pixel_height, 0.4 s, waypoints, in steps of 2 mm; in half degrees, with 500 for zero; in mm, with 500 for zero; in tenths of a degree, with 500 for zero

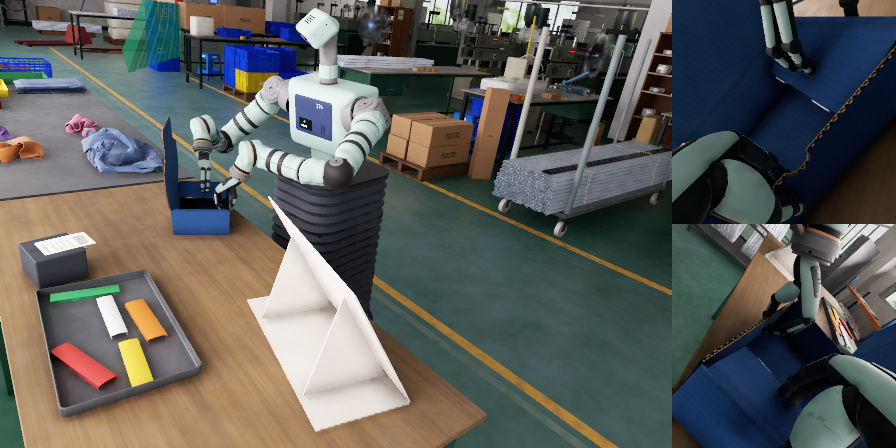R -379 591 1554, 0 100 -5, 21 -5 -98, 58, tips 13 4 105, 18 74 106, 4 75 105. L -281 617 1436, 16 99 3, 97 -17 16, 0, tips 12 -33 104, 18 -43 104, 3 -43 104. Base. Camera 1462, 4 40 91, 100 -10 0

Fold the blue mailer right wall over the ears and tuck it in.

R205188430500500500490t500506500i500497500m500496500 L228210420500500499500t507464477i498518490m502515490 B500500500
